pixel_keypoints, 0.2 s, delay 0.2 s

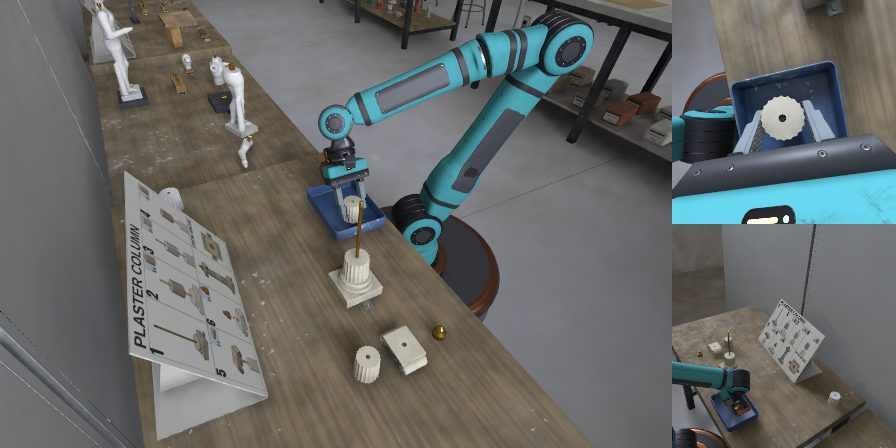R 44 -46 1033, 20 93 30, -89 30 -34, 51. Camera 717, 2 -73 -68

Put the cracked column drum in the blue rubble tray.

R507409504526469502505480505
